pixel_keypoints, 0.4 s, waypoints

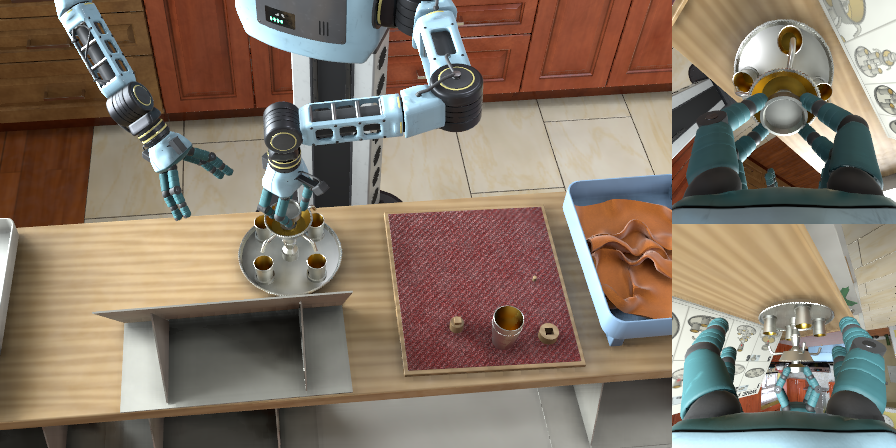R -266 -64 1863, 58 75 30, 56 -64 52, 112, tips 19 -66 131, 19 66 131, -19 66 131, -19 -66 131. L -92 -28 1781, 0 62 78, -58 64 -51, 32, tips 19 24 130, 19 -24 131, -19 -23 131, -19 23 130. Base. Camera 1525, 0 -63 -78

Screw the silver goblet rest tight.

R328382500345483500387421500t500500500i500500500m500500500r500500500 L449414500441478507461476494t500488497i500520494m500519494r500482494 B500499499
